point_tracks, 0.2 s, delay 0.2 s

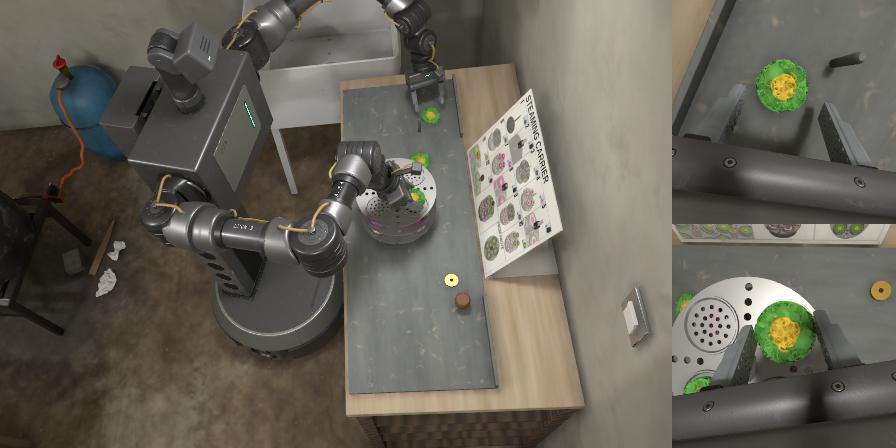R 199 -70 1498, 59 26 76, 27 83 -49, 56. L 288 -376 1816, 22 74 64, -95 30 -3, 72. Camera 1506, -14 -47 -87
0: (388.0, 181.1, 1.406)
1: (407.6, 183.9, 1.516)
2: (417.6, 207.6, 1.479)
10: (422.9, 67.2, 1.739)
11: (413.6, 106.6, 1.815)
12: (441.5, 97.8, 1.817)

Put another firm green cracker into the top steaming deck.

0: (387.3, 180.2, 1.413)
1: (407.0, 183.6, 1.522)
2: (416.4, 205.8, 1.487)
10: (423.8, 70.4, 1.737)
11: (414.7, 109.7, 1.813)
12: (442.8, 100.9, 1.815)
